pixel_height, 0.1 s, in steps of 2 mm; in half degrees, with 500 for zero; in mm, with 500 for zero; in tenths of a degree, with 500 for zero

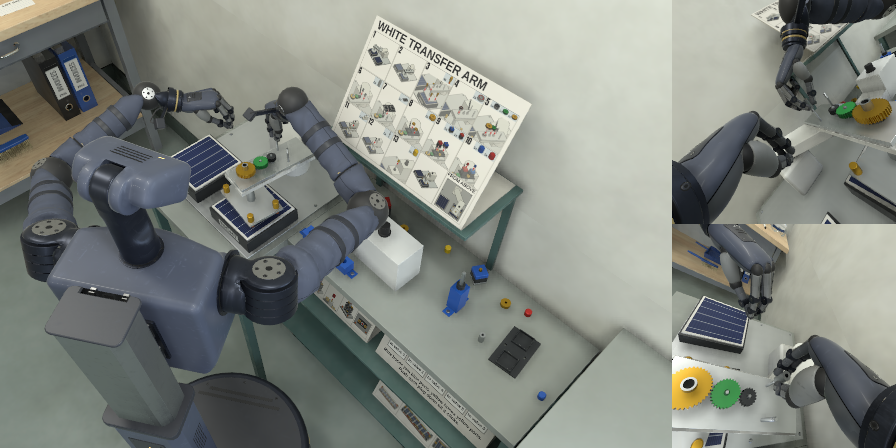R -179 1109 1196, -7 100 2, -35 -4 94, 6, tips 15 35 124, 24 55 125, 7 57 125, -10 43 56, -22 41 51. L -314 1114 1247, 51 86 9, -85 52 -14, 0, tips 15 -41 124, 23 -50 125, 7 -50 125, -10 -41 61, -22 -40 55. Base. Camera 2101, -1 78 62, 100 2 0

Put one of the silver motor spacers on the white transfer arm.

R275137490500500500494t501508497i498495498m500496498r500500500l501499501 L227123493t500496499i499502499m500502499r500500501l500500500 B500500500
